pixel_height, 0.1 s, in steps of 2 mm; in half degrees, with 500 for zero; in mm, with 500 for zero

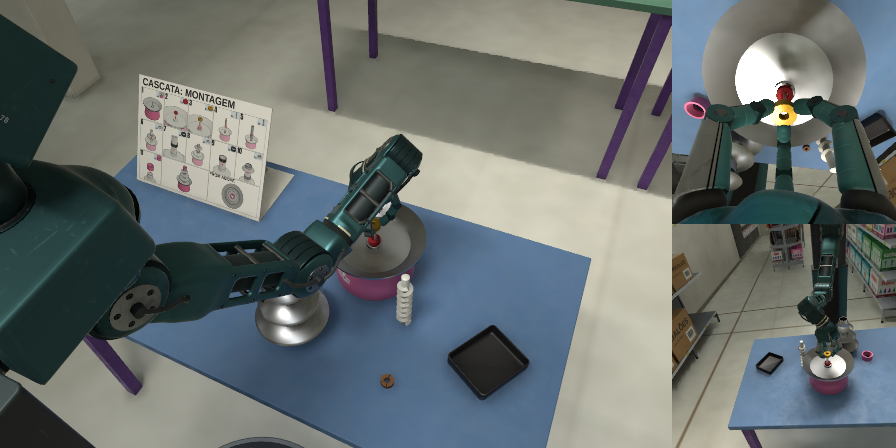R 18 888 769, 0 100 -1, 71 -1 -71, 26, tips 0 -21 151, 18 11 151, -18 11 151. Camera 1781, -5 75 65, 100 7 0

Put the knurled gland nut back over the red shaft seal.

R373223445500500500485t500519490i474486484m525486484
